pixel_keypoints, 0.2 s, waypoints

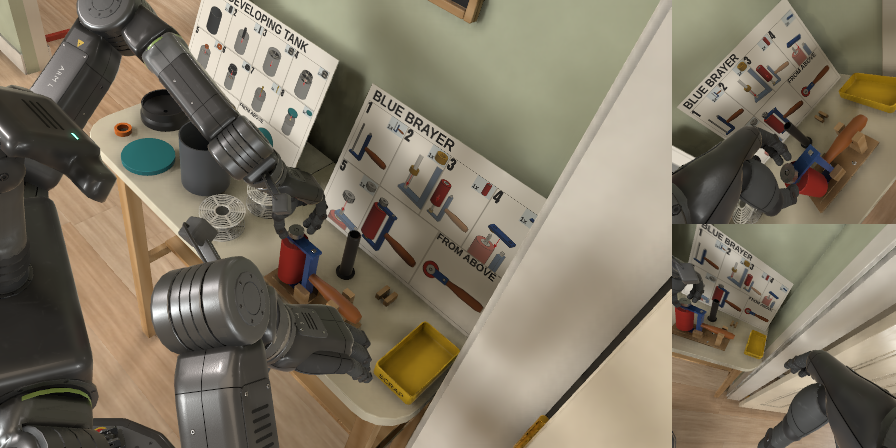R -39 161 645, -14 68 72, 89 -23 40, 96, tips 15 -12 123, 21 106 124, 4 106 125, -13 107 122, -28 104 102. L -68 8 1005, -15 68 71, -86 27 -43, 33, tips 15 -22 124, 24 -70 125, 6 -71 125, -10 -40 66, -22 -39 59. Base. Camera 887, 15 -68 -72

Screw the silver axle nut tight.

R478624499415743500510691500t500500500i500500500m500500500r500500500 L468431501450516499471497503t500498500i500504500m500504500r500500501l501500500 B500500500
